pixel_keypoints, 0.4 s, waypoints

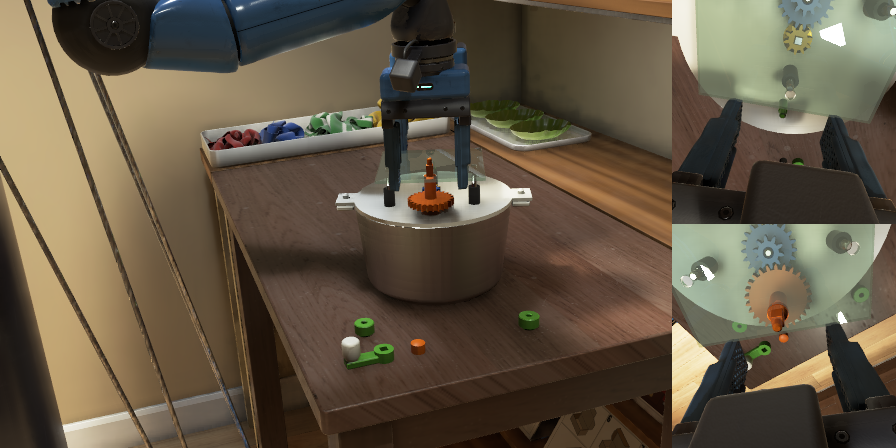R 105 -54 871, 8 94 35, 99 -2 -15, 65. L 126 -109 1010, 9 92 37, -99 3 16, 65. Base. Camera 447, -8 -93 -36

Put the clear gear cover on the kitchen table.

R587229489555391491626388492 L589202487561346485626341486 B500500500
